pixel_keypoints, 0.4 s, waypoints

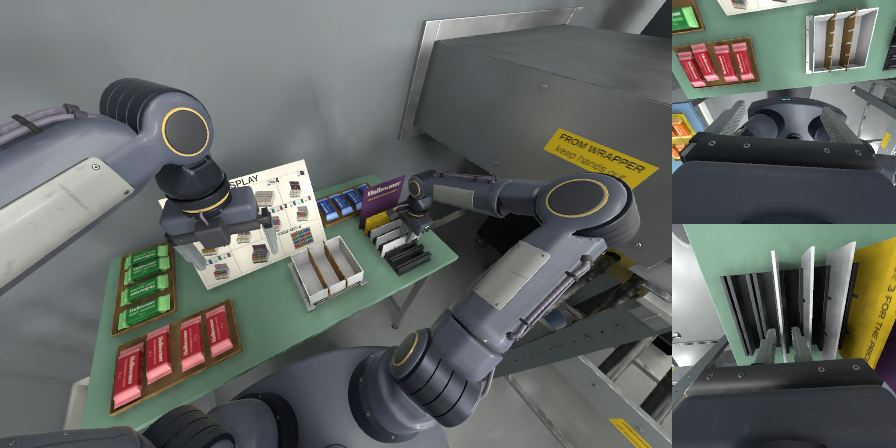R 239 42 767, 0 66 75, -46 -67 59, 22. L -168 51 384, 0 66 75, 96 -21 18, 110. Base. Camera 1533, 0 -66 -75

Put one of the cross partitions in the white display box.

R576482508569521515565516498 L372466500 B500500500
